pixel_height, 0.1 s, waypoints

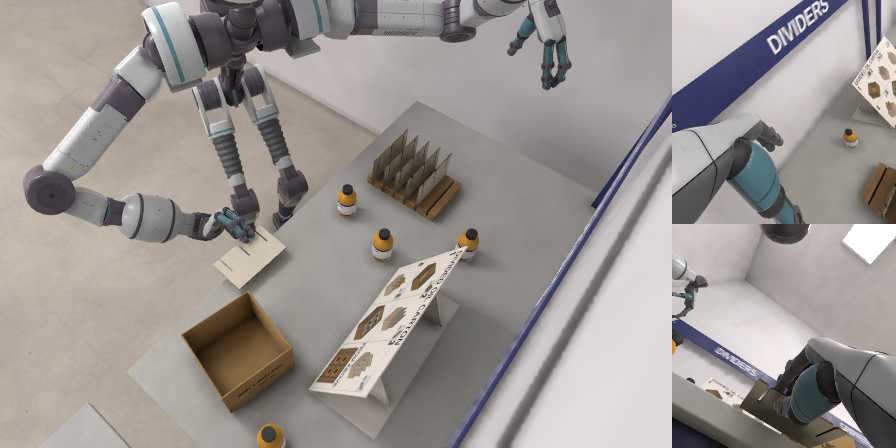R -247 1175 770, 76 -5 -65, -5 -100 2, 0, tips 22 47 153, 34 67 154, 10 67 154. L 492 773 1023, 0 100 0, -46 0 89, 119, tips 21 13 152, 30 -130 154, 6 -130 154. Base. Camera 1213, 1 82 57, 100 -1 0

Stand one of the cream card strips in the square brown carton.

R245235049500499500501t502512496i499495498m499494497 L530064440 B500500500
